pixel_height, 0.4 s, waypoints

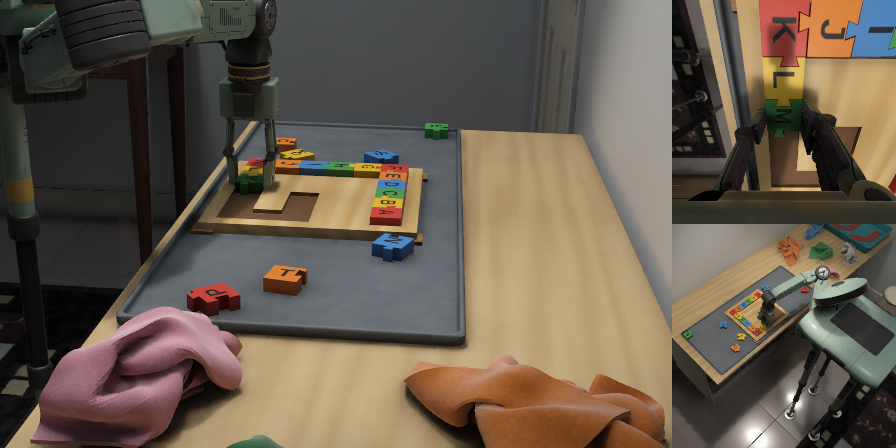R -126 474 1543, 0 100 0, 99 0 -11, 42. Base. Camera 517, 0 34 94, 100 -1 0

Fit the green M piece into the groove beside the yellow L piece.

R250172042499500501511 B500500500
